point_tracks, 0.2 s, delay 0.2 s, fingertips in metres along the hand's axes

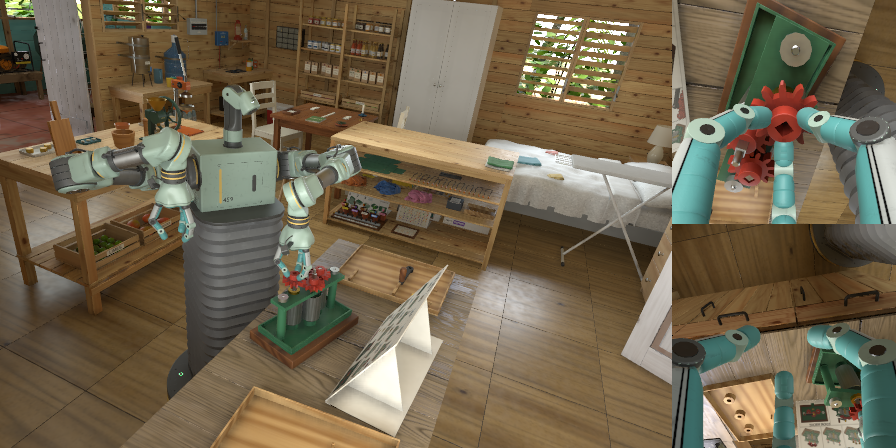R -422 24 1197, -10 90 43, 89 -11 44, 46, tips 0 -31 147, 27 15 147, -27 16 146. L -115 136 1269, -9 90 42, -97 3 -26, 24, tips 0 21 146, 18 -10 147, -16 -9 146. Base. Camera 910, 10 -90 -43
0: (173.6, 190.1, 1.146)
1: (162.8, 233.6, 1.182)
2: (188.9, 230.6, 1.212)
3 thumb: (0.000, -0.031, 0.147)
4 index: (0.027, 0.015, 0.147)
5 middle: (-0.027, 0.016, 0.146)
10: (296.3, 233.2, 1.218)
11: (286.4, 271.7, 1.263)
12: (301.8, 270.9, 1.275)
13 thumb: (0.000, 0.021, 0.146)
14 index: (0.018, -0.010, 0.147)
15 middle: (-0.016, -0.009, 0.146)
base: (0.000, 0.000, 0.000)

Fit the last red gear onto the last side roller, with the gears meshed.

0: (173.5, 190.1, 1.145)
1: (162.8, 233.6, 1.182)
2: (188.8, 230.7, 1.211)
4 index: (0.027, 0.015, 0.146)
10: (296.3, 236.1, 1.222)
11: (289.1, 274.2, 1.269)
12: (299.1, 273.7, 1.276)
13 thumb: (0.000, 0.005, 0.139)
14 index: (-0.002, 0.004, 0.135)
15 middle: (0.002, 0.001, 0.136)
